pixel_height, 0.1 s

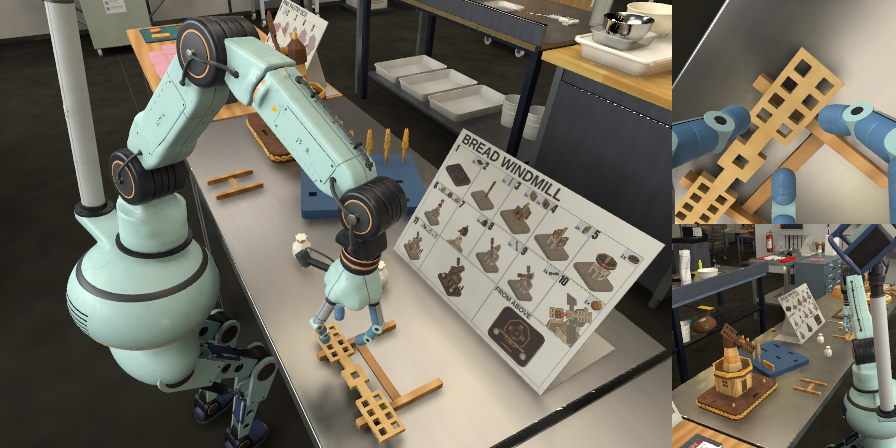R 10 623 512, -16 99 -4, 80 15 58, 51, tips 0 -33 146, 29 17 147, -29 17 147. Base. Camera 690, 0 61 79, 100 0 0

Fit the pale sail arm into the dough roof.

R350351056503508490501t500499501i500500500m500500500 B500500500
